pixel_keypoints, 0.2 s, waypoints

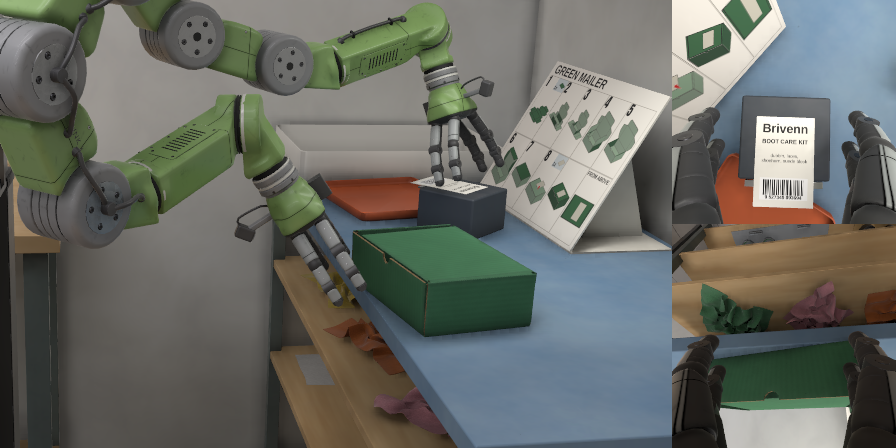R 5 67 1566, 53 79 30, -14 -27 95, 126, tips 19 -74 147, 18 74 147, -18 74 147, -18 -74 147. L 232 -95 1943, 30 95 2, -59 20 -78, 126, tips 18 74 147, 18 -74 147, -18 -74 146, -18 74 147. Base. Camera 531, 5 -96 -27

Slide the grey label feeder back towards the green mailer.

R468468501522595501506547501t500500500i500500500m500500500r500500500 L608332504t500500500i500500500r500500500 B500500500
